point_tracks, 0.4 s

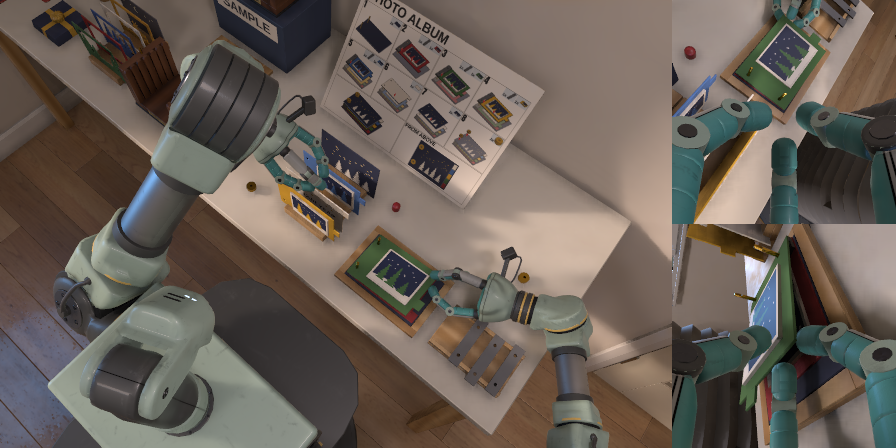R 202 113 1010, -87 -25 42, 20 61 77, 20, tips 0 -18 147, 16 9 146, -16 9 146. L -34 -77 881, 65 60 48, 28 40 -87, 19, tips 0 18 147, 15 -9 147, -15 -9 147. Base. Camera 1802, 2 -42 -91
0: (498.1, 299.1, 0.960)
1: (436.5, 274.8, 0.995)
2: (437.4, 285.4, 1.026)
3: (0.000, -0.018, 0.147)
4: (0.016, 0.009, 0.146)
5: (-0.016, 0.009, 0.146)
10: (265.7, 130.8, 0.824)
11: (317.9, 182.1, 0.864)
12: (312.4, 174.7, 0.898)
13: (0.000, 0.018, 0.147)
14: (0.015, -0.009, 0.147)
15: (-0.015, -0.009, 0.147)
base: (0.000, 0.000, 0.000)

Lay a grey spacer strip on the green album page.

0: (507.4, 300.8, 0.941)
1: (444.0, 280.0, 0.990)
2: (447.1, 292.0, 1.018)
4: (0.015, 0.009, 0.146)
10: (265.6, 130.7, 0.824)
11: (317.9, 182.0, 0.864)
12: (312.3, 174.6, 0.899)
14: (0.016, -0.009, 0.147)
15: (-0.016, -0.009, 0.147)
